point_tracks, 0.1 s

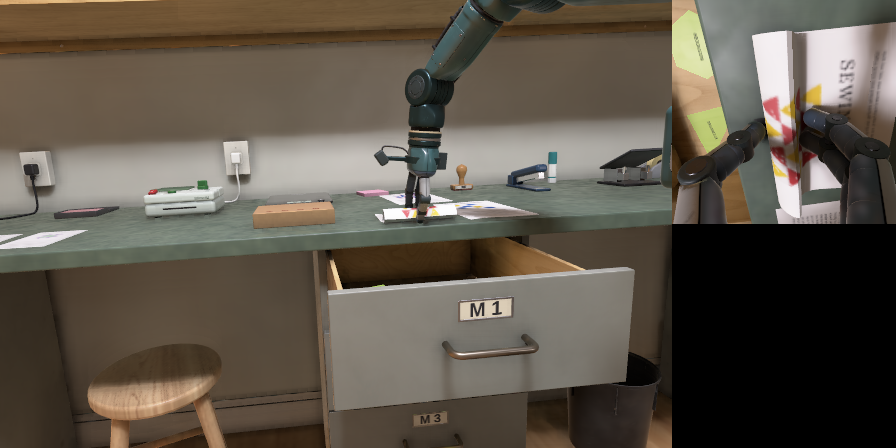R 156 -20 800, -5 97 23, -5 -24 97, 26, tips 0 -21 122, 10 21 123, -10 17 123. Camera 336, -5 -98 -18
0: (422.5, 148.7, 0.772)
1: (419.4, 214.9, 0.778)
2: (413.6, 209.8, 0.823)
3: (0.000, -0.021, 0.122)
4: (0.010, 0.021, 0.123)
5: (-0.010, 0.017, 0.123)

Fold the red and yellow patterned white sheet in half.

0: (422.5, 148.8, 0.772)
1: (419.1, 214.8, 0.780)
2: (413.8, 210.1, 0.821)
3: (0.000, -0.019, 0.122)
4: (0.010, 0.019, 0.123)
5: (-0.010, 0.015, 0.123)
